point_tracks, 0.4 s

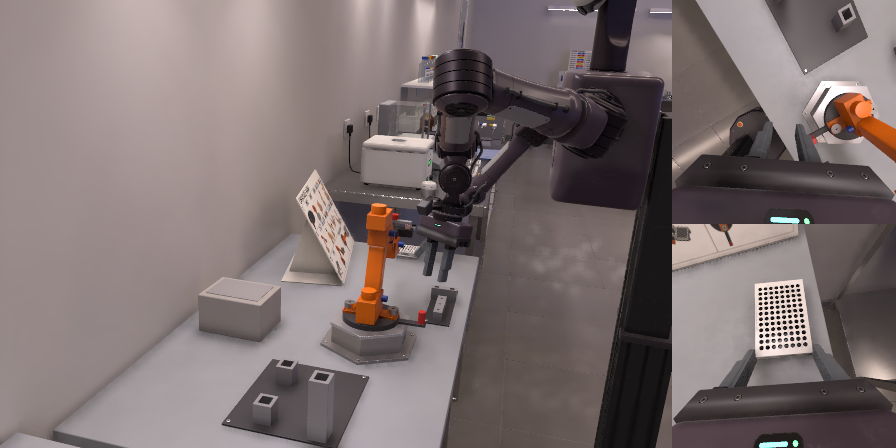R 294 87 2158, -57 71 40, 31 -26 91, 80. L 213 106 1340, -17 97 18, -63 -25 74, 32. Base. Camera 1525, 4 -96 -29
0: (442.3, 223.3, 2.110)
1: (417.2, 252.5, 2.112)
2: (422.7, 243.8, 2.204)
10: (445.8, 218.2, 1.319)
11: (425.4, 268.8, 1.359)
12: (443.4, 276.1, 1.321)
base: (0.000, 0.000, 0.000)

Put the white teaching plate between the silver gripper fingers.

0: (442.8, 219.2, 2.104)
1: (417.9, 248.1, 2.111)
2: (422.9, 240.4, 2.193)
10: (445.9, 218.2, 1.319)
11: (425.5, 268.8, 1.359)
12: (443.5, 276.2, 1.321)
